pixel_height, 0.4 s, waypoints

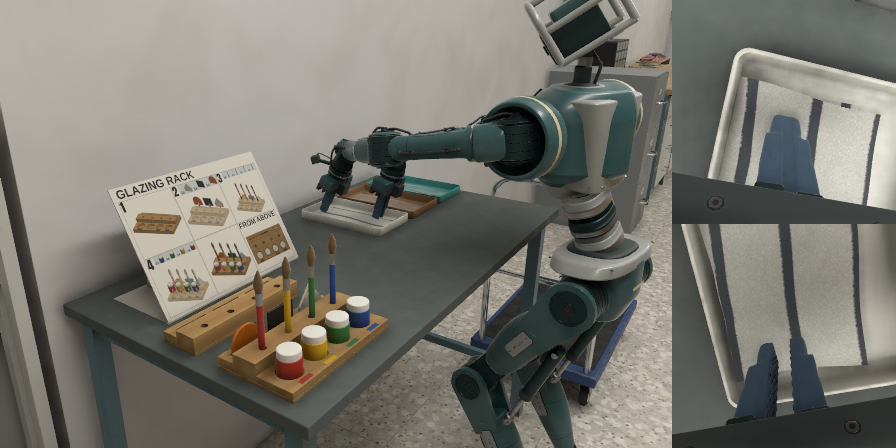R 120 566 1613, -25 96 15, 59 3 81, 12. L -40 580 1714, -35 91 24, 58 0 81, 0. Base. Camera 614, 0 35 94, 100 1 0

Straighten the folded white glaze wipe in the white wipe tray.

R394202078494500495514 L328201051500499500500 B500500500
